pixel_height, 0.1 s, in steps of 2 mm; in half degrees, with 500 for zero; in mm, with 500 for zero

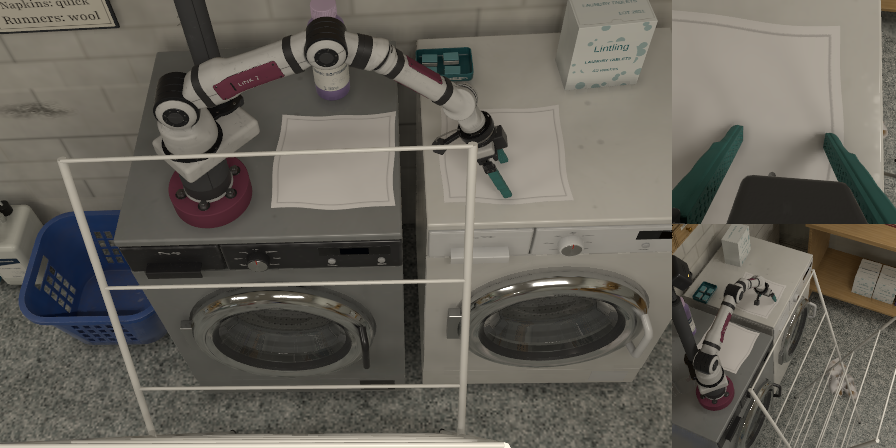R 244 1239 959, 42 91 -2, -5 0 -100, 80. Camera 2106, -7 82 57, 100 8 0

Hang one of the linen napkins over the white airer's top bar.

R504174433500500500501
